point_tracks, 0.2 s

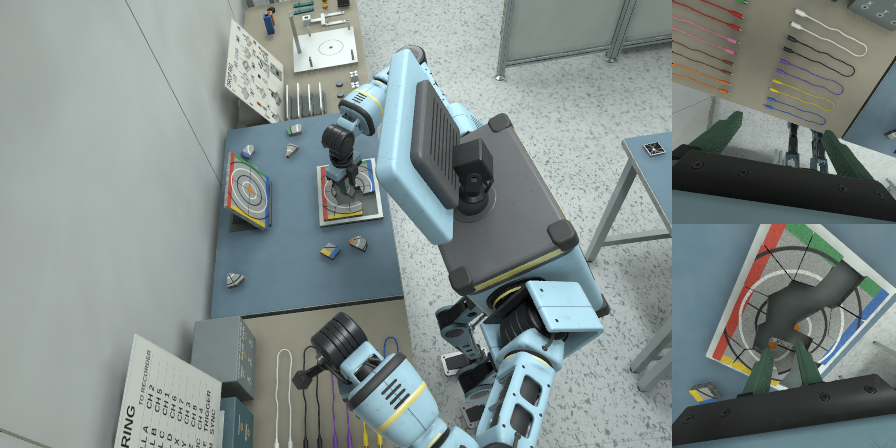R 37 -116 1610, 15 57 81, 66 -67 35, 31. L 37 307 998, 16 57 81, -19 -78 59, 110. Base. Camera 2158, -15 -57 -80
0: (341.6, 160.0, 1.513)
1: (341.5, 191.2, 1.601)
2: (352.2, 180.6, 1.619)
10: (345.7, 359.6, 0.902)
11: (347.4, 350.7, 1.037)
12: (361.8, 415.7, 0.960)
base: (0.000, 0.000, 0.000)

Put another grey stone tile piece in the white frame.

0: (347.6, 156.8, 1.524)
1: (350.2, 184.5, 1.617)
2: (354.8, 180.8, 1.623)
10: (345.3, 359.9, 0.902)
11: (347.1, 350.9, 1.037)
12: (361.5, 415.9, 0.960)
